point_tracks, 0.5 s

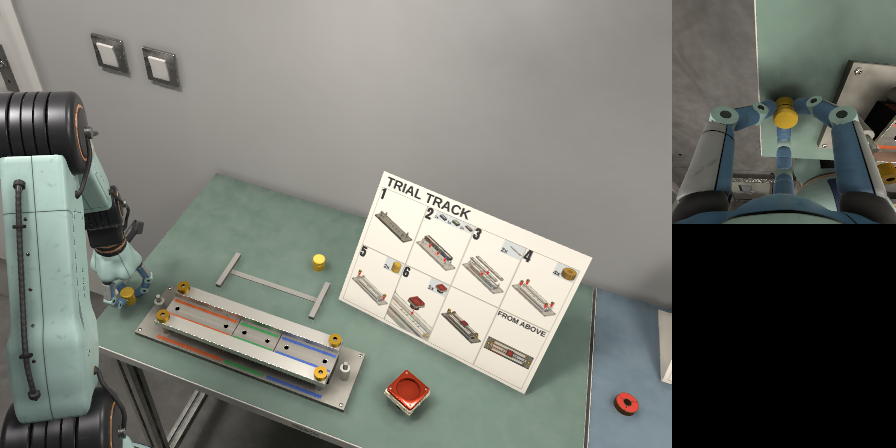R -440 146 1201, -6 70 71, 70 54 -47, 22, tips 0 -18 146, 18 10 146, -16 9 146. Base. Camera 1011, 6 -70 -71
0: (113.3, 255.0, 1.116)
1: (120.4, 286.8, 1.211)
2: (131.1, 298.7, 1.192)
3: (0.000, -0.018, 0.146)
4: (0.018, 0.010, 0.146)
5: (-0.016, 0.009, 0.146)
base: (0.000, 0.000, 0.000)

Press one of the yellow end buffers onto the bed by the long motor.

0: (112.7, 253.0, 1.112)
1: (121.8, 287.2, 1.203)
2: (128.5, 294.7, 1.191)
3: (0.000, 0.003, 0.134)
4: (-0.010, -0.005, 0.127)
5: (0.012, -0.006, 0.127)
